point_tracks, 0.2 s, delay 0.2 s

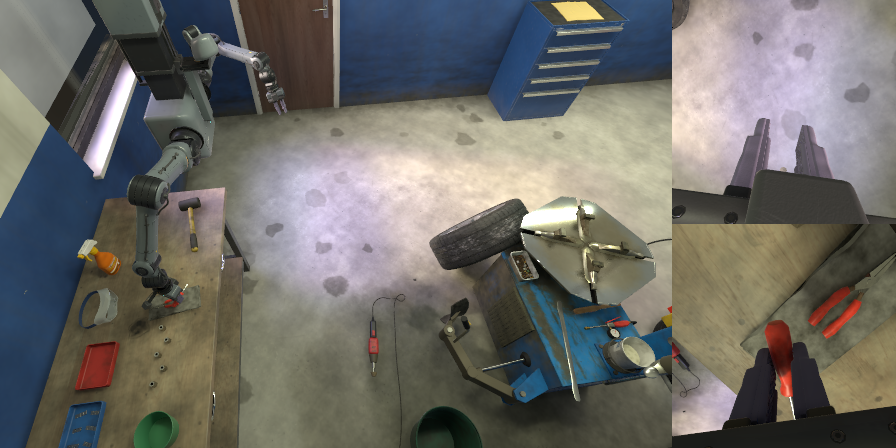R -669 315 1383, 0 55 84, -94 -28 18, 18. L -316 -665 1933, 30 74 60, -95 25 17, 26. Base. Camera 1571, 0 -55 -84
0: (164.2, 286.6, 1.283)
1: (180.4, 299.0, 1.380)
2: (172.7, 296.1, 1.387)
10: (273.1, 90.4, 1.861)
11: (277.9, 111.6, 1.937)
12: (285.2, 109.1, 1.929)
base: (0.000, 0.000, 0.000)

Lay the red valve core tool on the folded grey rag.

0: (171.9, 286.8, 1.333)
1: (185.3, 298.1, 1.432)
2: (181.4, 296.6, 1.436)
